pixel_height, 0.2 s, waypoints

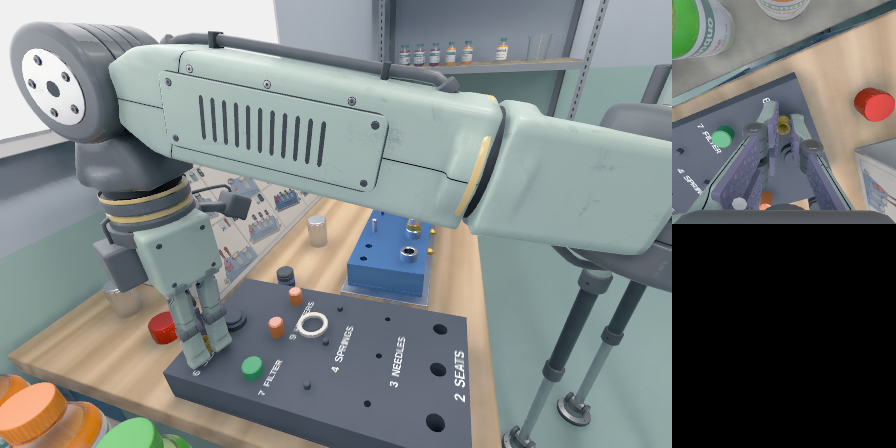R -156 256 234, 0 100 0, -76 0 65, 10. Base. Camera 277, -3 48 88, 100 6 0

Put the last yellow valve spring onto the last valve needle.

R202332026500500500496
